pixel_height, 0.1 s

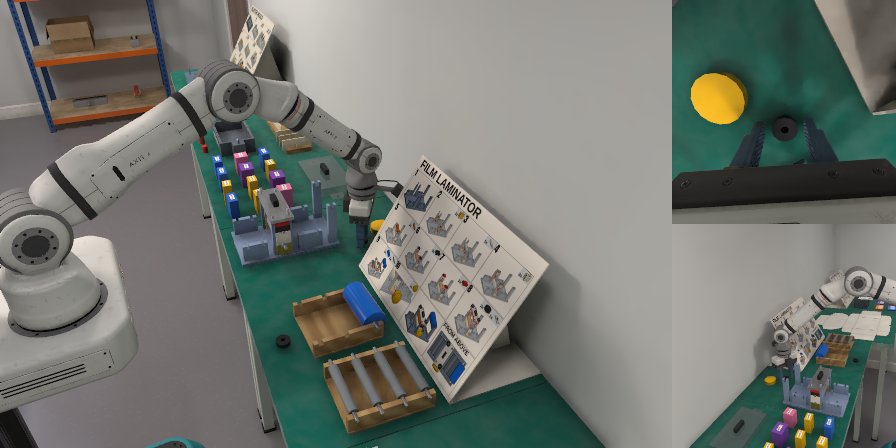R 45 771 1121, 0 100 0, -17 0 -98, 44. Base. Camera 789, -1 55 84, 100 3 0

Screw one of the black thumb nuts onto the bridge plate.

R361237015
